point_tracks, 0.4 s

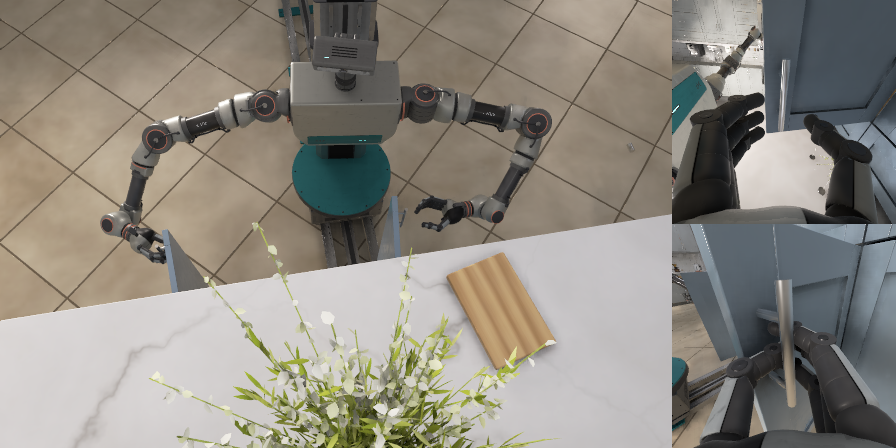R -562 106 1717, 86 47 -21, -51 78 -36, 0, tips 0 4 140, 23 -8 142, 0 11 149, -23 -8 142. L 308 -28 1805, -96 15 -22, 23 89 -40, 46, tips 0 33 145, 23 -30 147, 0 -31 147, -23 -31 147. Base. Camera 1790, 1 -41 -91
0: (139.8, 237.7, 1.742)
1: (169.5, 252.1, 1.720)
2: (165.8, 256.9, 1.713)
3: (0.000, 0.004, 0.140)
4: (0.023, -0.008, 0.142)
5: (0.000, 0.011, 0.149)
6: (-0.023, -0.008, 0.142)
10: (453.2, 210.2, 1.832)
11: (425.1, 223.5, 1.792)
12: (419.4, 207.0, 1.819)
13: (0.000, 0.033, 0.145)
14: (0.023, -0.030, 0.147)
15: (0.000, -0.031, 0.147)
16: (-0.023, -0.031, 0.147)
base: (0.000, 0.000, 0.000)

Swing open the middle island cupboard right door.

0: (135.6, 238.3, 1.740)
1: (165.6, 252.4, 1.720)
2: (161.9, 257.3, 1.713)
3: (0.000, 0.021, 0.128)
4: (0.023, -0.015, 0.138)
5: (0.000, -0.016, 0.137)
6: (-0.023, -0.013, 0.139)
10: (453.1, 210.1, 1.832)
11: (425.0, 223.4, 1.792)
12: (419.3, 206.8, 1.819)
13: (0.000, 0.033, 0.144)
